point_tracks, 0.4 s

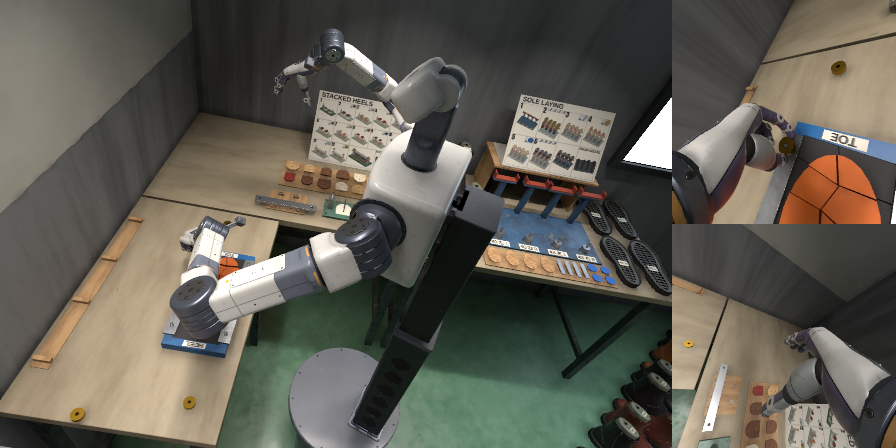R -141 -406 1329, -16 72 68, -89 -41 22, 96, tips 15 -12 123, 21 106 124, 4 106 125, -13 107 122, -28 104 102. L -421 95 1292, -16 71 68, 66 59 -46, 5, tips 0 -32 124, 29 -59 125, 7 -45 70, -10 -42 63, -22 -41 56. Camera 1066, 16 -72 -68
0: (295.0, 60.7, 1.247)
1: (307.0, 103.5, 1.316)
2: (275.9, 91.2, 1.341)
3: (0.015, -0.012, 0.123)
4: (0.021, 0.106, 0.124)
5: (0.004, 0.106, 0.125)
6: (-0.013, 0.107, 0.122)
7: (-0.028, 0.104, 0.102)
10: (198.2, 226.0, 1.210)
11: (202.8, 255.6, 1.286)
12: (198.7, 250.6, 1.298)
13: (0.000, -0.032, 0.124)
14: (0.029, -0.059, 0.125)
15: (0.007, -0.045, 0.070)
16: (-0.010, -0.042, 0.063)
17: (-0.022, -0.041, 0.056)

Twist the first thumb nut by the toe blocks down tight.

0: (294.9, 60.7, 1.248)
1: (306.9, 103.5, 1.317)
2: (275.8, 91.2, 1.342)
10: (198.1, 226.1, 1.211)
11: (203.7, 257.0, 1.284)
12: (197.6, 249.5, 1.301)
13: (0.005, -0.023, 0.124)
14: (0.024, -0.069, 0.125)
15: (0.007, -0.045, 0.069)
17: (-0.021, -0.041, 0.055)
